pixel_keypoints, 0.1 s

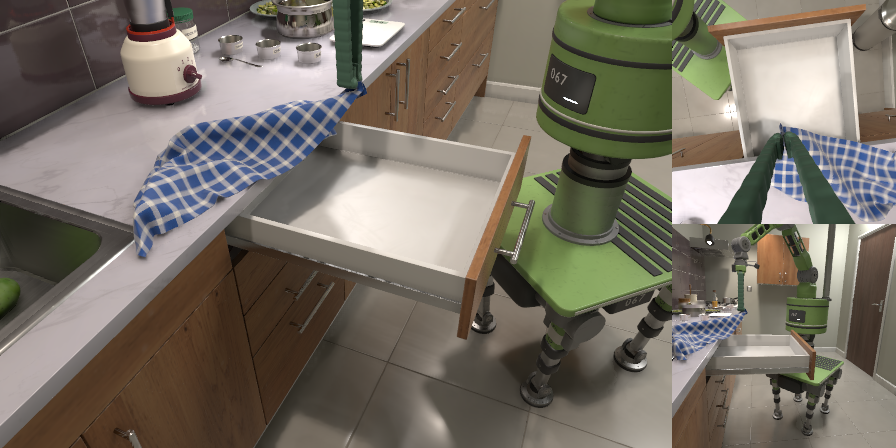R 27 -295 1055, 3 79 61, -43 56 -71, 2. Camera 1440, -4 -79 -61

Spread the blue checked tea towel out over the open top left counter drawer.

R533211511536298512530306508
